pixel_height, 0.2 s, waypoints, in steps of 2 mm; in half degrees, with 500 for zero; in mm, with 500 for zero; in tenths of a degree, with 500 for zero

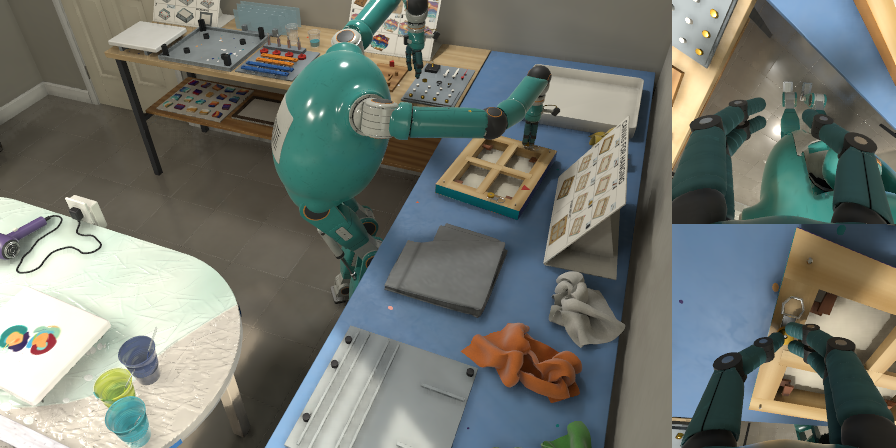R 587 1162 1679, 0 100 -2, -24 -1 -97, 2, tips 0 -8 145, 12 10 147, -12 12 147. L 214 975 1870, 0 100 1, 18 1 -98, 40, tips 0 29 146, 12 -28 147, -12 -28 147. Base. Camera 2027, -4 67 74, 100 7 0

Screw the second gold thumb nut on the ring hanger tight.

R527140430500558500498t500526483i500477488m500476487 L414069526500500500501t500500500i500500500m500500500 B500500500
